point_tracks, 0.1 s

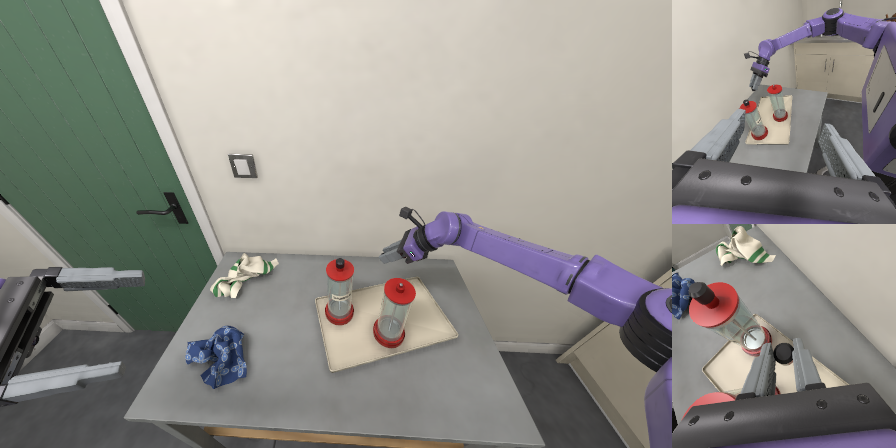R 153 94 697, -60 40 69, 46 -53 71, 25. L -251 113 269, 86 8 50, 25 79 -56, 94. Base. Camera 730, 0 -80 -60
0: (419.4, 240.4, 0.614)
1: (383.1, 258.7, 0.681)
2: (387.7, 249.4, 0.713)
10: (-54.2, 336.4, 0.210)
11: (105.6, 375.6, 0.238)
12: (132.2, 274.6, 0.301)
base: (0.000, 0.000, 0.000)

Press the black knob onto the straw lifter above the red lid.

0: (431.8, 236.9, 0.547)
1: (392.7, 252.1, 0.631)
2: (395.7, 248.1, 0.644)
10: (-54.8, 336.7, 0.209)
11: (105.4, 375.8, 0.237)
12: (132.0, 274.7, 0.301)
